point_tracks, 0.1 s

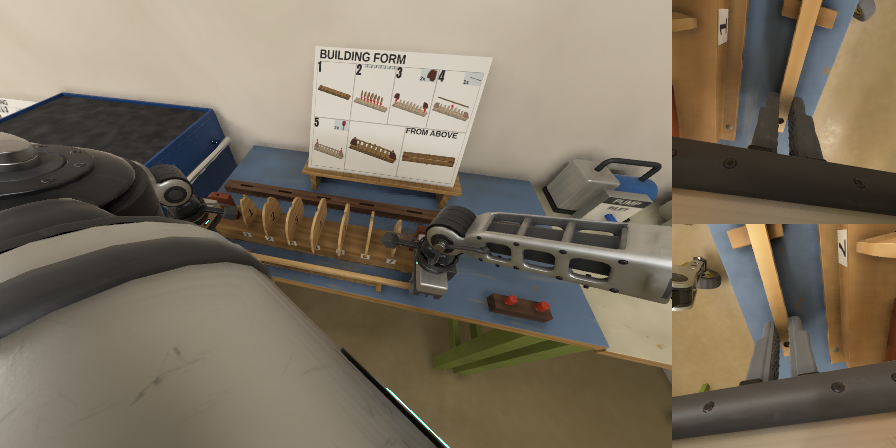R 179 140 508, 0 62 78, 21 -77 61, 11. L -304 59 573, 0 62 79, -21 77 -60, 11. Base. Head 41 52. Camera 502, 0 -62 -78
0: (431.7, 258.2, 0.414)
1: (414.0, 291.2, 0.499)
2: (413.9, 278.5, 0.518)
10: (192.6, 215.8, 0.478)
11: (212.9, 251.1, 0.563)
12: (219.3, 241.1, 0.582)
base: (0.000, 0.000, 0.000)
head: (0.719, 0.899)

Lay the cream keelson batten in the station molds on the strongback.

0: (432.9, 256.8, 0.409)
1: (414.8, 288.1, 0.497)
2: (414.7, 279.7, 0.509)
10: (191.3, 214.2, 0.475)
11: (213.2, 248.3, 0.563)
12: (217.4, 241.8, 0.575)
